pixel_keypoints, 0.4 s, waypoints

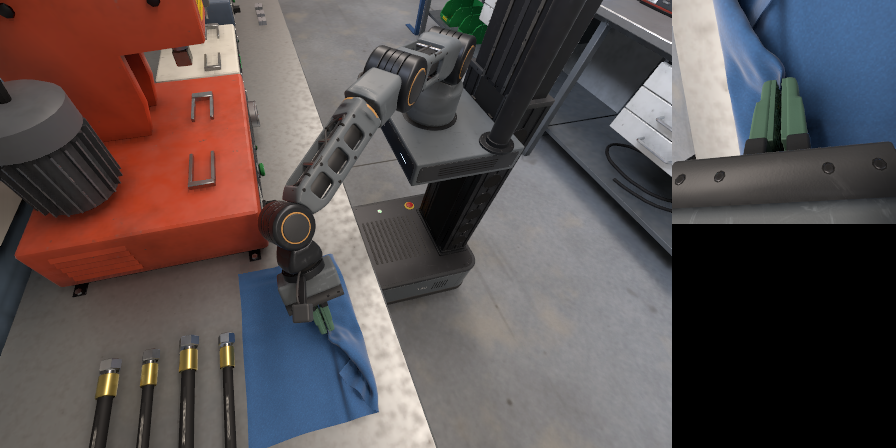R -20 168 554, 30 89 35, -93 35 -10, 3. Camera 578, 1 -60 -80

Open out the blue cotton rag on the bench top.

R468553503498636503483645502
